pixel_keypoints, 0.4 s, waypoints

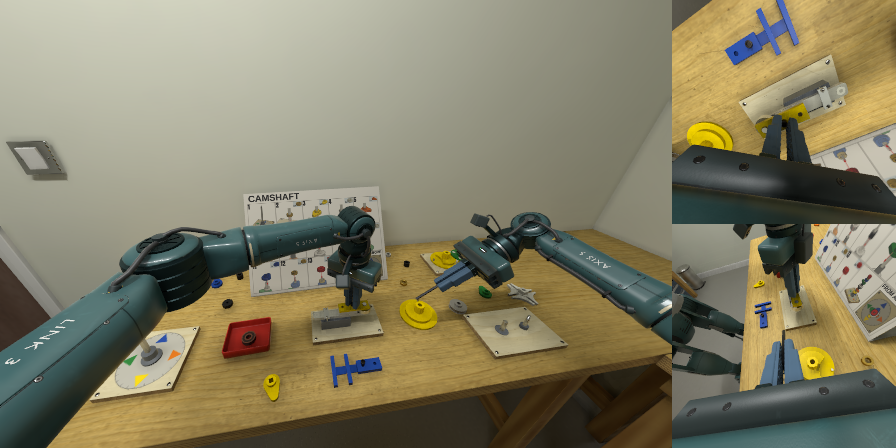R 237 133 499, -81 57 15, -15 -45 88, 4. L 40 186 537, 1 89 46, -85 -24 46, 9. Base. Camera 1311, 0 -89 -46

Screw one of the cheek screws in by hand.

R653543499607592506603584494 L517552499509608503522617496 B500500500
